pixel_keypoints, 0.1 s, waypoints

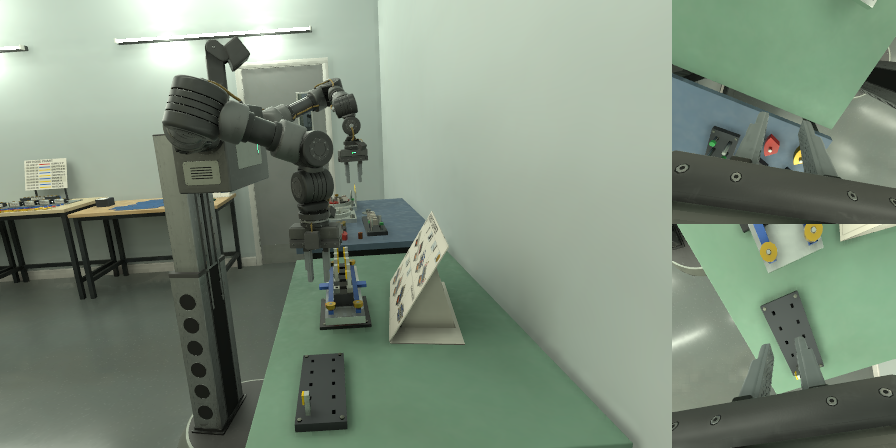R -39 119 892, 6 97 23, 99 -2 -16, 26. L 72 -178 1559, 6 97 23, -98 11 -18, 36. Base. Camera 552, -6 -97 -23

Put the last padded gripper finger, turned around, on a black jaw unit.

R473531439469608452486614430 L515387500509433499526431500 B500500500
